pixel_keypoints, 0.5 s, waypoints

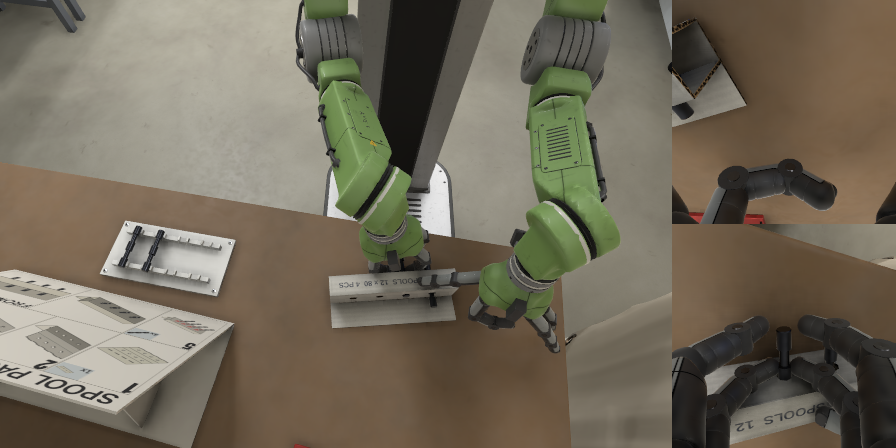R 112 62 706, 27 40 87, 96 -18 -22, 20, tips 19 -18 147, 18 18 146, -18 12 146, -18 -12 146. L 239 153 655, -8 59 81, 95 29 -11, 126, tips 18 99 131, 18 -111 121, -18 22 97, -18 103 128. Base. Camera 692, -1 -45 -89

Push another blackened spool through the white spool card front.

R552514500550556501577549499t500496500i500504500m500504500r500496500 L674587515692662507601619516i500517516m500500500 B500500500
